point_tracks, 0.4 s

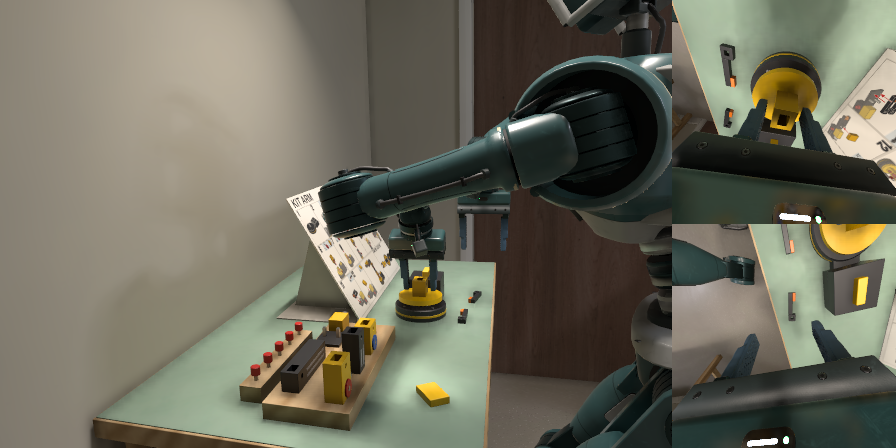R 331 46 1155, 5 98 19, -95 -2 32, 74. L 179 127 1097, 13 89 43, -95 -1 31, 46. Base. Camera 1164, -5 -98 -18
0: (482.8, 190.3, 1.133)
1: (504.3, 244.0, 1.140)
2: (460.9, 242.7, 1.170)
10: (415.5, 232.6, 1.046)
11: (403.7, 281.7, 1.107)
12: (434.5, 283.1, 1.087)
base: (0.000, 0.000, 0.000)

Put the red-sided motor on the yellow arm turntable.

0: (482.9, 190.4, 1.133)
1: (504.4, 244.1, 1.141)
2: (461.0, 242.9, 1.170)
10: (415.1, 222.9, 1.042)
11: (403.2, 272.7, 1.103)
12: (434.2, 274.0, 1.083)
